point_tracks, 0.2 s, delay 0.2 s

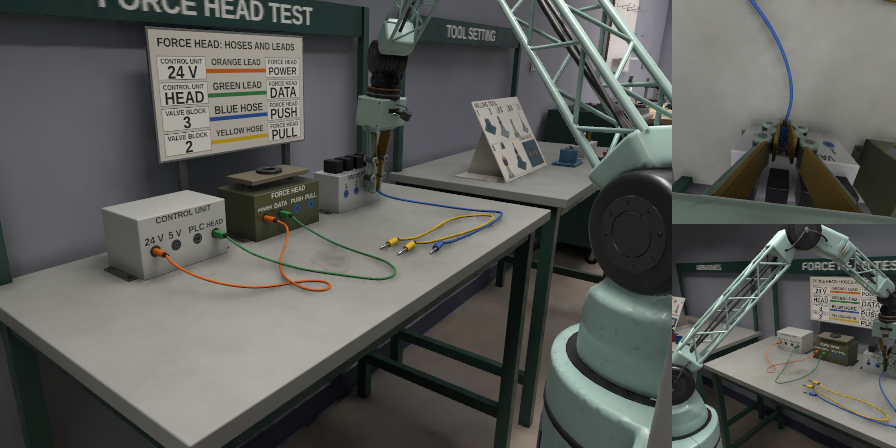R 104 -113 1446, -8 93 36, -63 23 -74, 13. Camera 1234, 0 -96 -29
0: (376.9, 140.5, 1.403)
1: (375.6, 181.7, 1.458)
2: (368.8, 183.7, 1.434)

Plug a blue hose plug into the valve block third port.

0: (377.1, 140.5, 1.403)
1: (377.4, 181.2, 1.465)
2: (367.1, 184.2, 1.428)
